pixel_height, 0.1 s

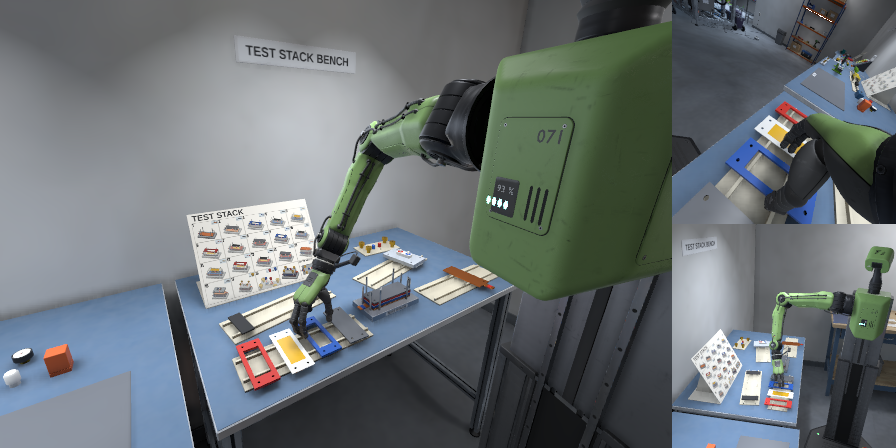R -48 507 669, 13 99 -8, -75 5 -66, 69, tips 15 5 124, 24 88 126, 7 89 126, -10 40 66. Base. Camera 559, 0 32 95, 100 -1 0

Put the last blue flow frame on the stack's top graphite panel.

R315324052501500500501t500500500i500501500m500500500r500500500 B500500500
